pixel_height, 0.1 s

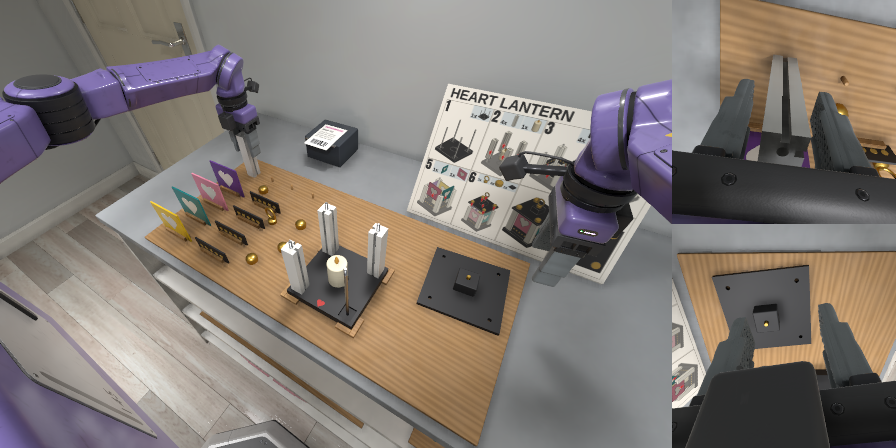R 284 389 284, 0 100 0, -38 0 -92, 55. L -264 484 752, 0 100 0, 84 0 -54, 48. Base. Camera 580, -4 73 69, 100 5 0

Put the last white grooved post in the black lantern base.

R545258191 L246147096500500500460 B500500500
